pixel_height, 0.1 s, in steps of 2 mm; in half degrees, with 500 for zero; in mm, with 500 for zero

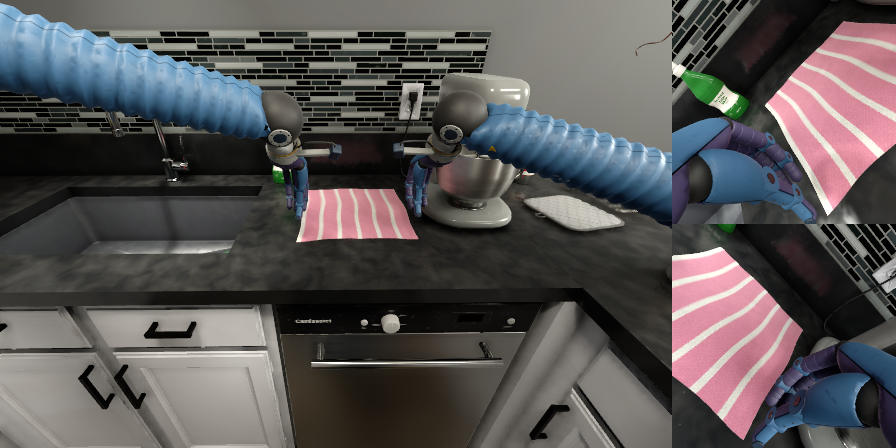R 189 310 593, 0 100 -4, -2 4 100, 23, tips 15 23 144, 23 61 142, 6 61 142, -10 62 137. L -84 310 581, 0 100 -5, 2 -5 -100, 24, tips 15 -22 144, 23 -60 142, 6 -61 142, -10 -62 137. Camera 1313, 0 52 86, 100 0 0

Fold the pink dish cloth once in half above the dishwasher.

R415209497500500500501t500499500i500500500m500499500r500500500 L299211497500500500501t500501500i500500500m500500500r500500500
